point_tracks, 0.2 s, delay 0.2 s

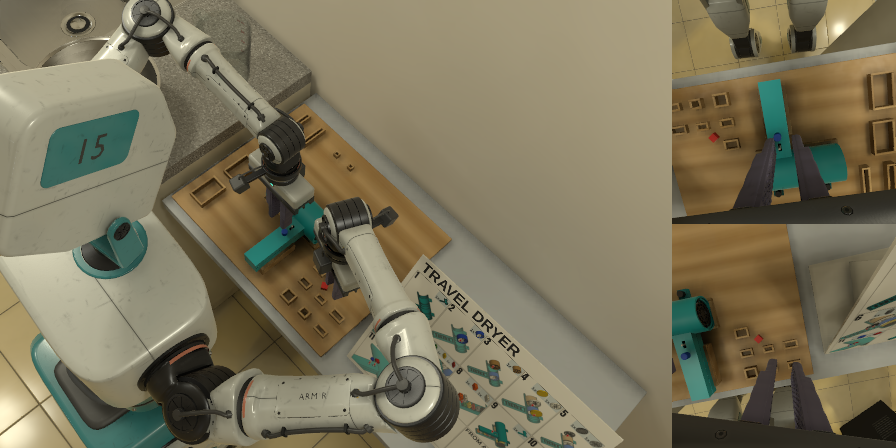R -1 114 1214, -7 46 88, 39 83 -40, 20. L -110 -16 1308, -8 47 88, -68 -68 29, 23. Base. Camera 1279, 7 -46 -89
0: (339.6, 258.0, 1.108)
1: (330.4, 275.7, 1.222)
2: (339.0, 294.6, 1.206)
10: (280.0, 183.7, 1.202)
11: (272.4, 207.9, 1.314)
12: (286.4, 222.5, 1.301)
base: (0.000, 0.000, 0.000)

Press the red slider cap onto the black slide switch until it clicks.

0: (334.9, 245.7, 1.139)
1: (323.3, 265.4, 1.251)
2: (336.9, 280.8, 1.239)
10: (249.3, 148.4, 1.189)
11: (244.3, 176.0, 1.301)
12: (258.0, 190.2, 1.289)
